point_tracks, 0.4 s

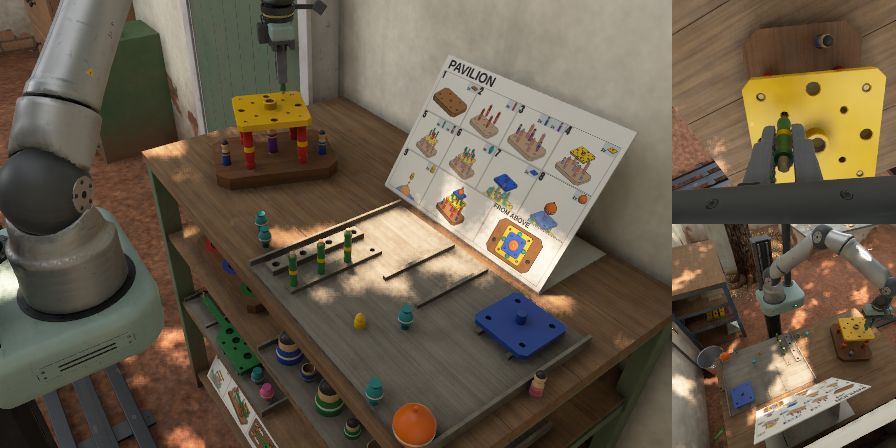R -119 -324 1253, 0 81 59, 23 57 -79, 13. Base. Camera 1533, 0 -81 -59
0: (277.5, 18.7, 1.182)
1: (279.4, 71.8, 1.266)
2: (281.7, 77.5, 1.239)
base: (0.000, 0.000, 0.000)

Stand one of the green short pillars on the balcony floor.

0: (277.7, 24.7, 1.189)
1: (279.8, 77.5, 1.271)
2: (281.8, 82.5, 1.248)
